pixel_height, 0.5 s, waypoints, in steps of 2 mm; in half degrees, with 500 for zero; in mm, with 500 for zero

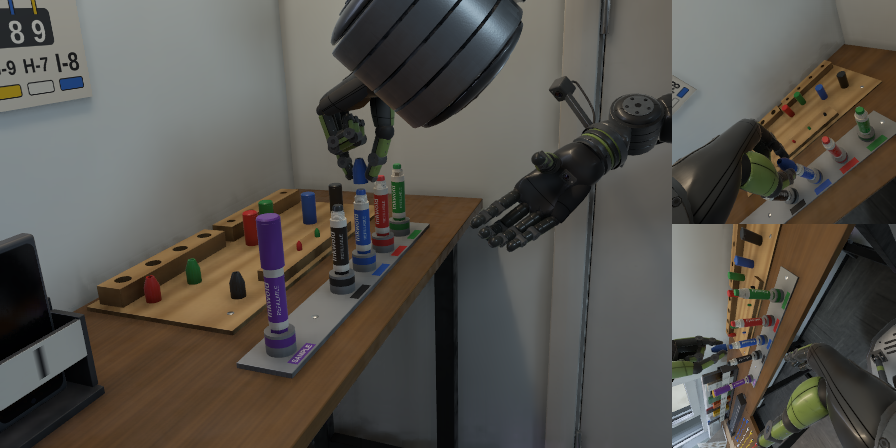R 200 212 743, -67 -8 -74, -49 79 37, 96, tips 15 -12 123, 21 106 124, 4 106 125, -13 107 122, -28 104 102. L 21 171 744, 0 100 0, 85 0 -53, 4, tips 15 -35 124, 15 -63 125, 6 -45 63, -10 -42 56, -22 -41 51. Camera 1045, -2 30 95, 100 6 0

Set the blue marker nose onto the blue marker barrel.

R508193417t500500500 L361171436503500499496t501491497i501508498m500500500r500500500l500500500
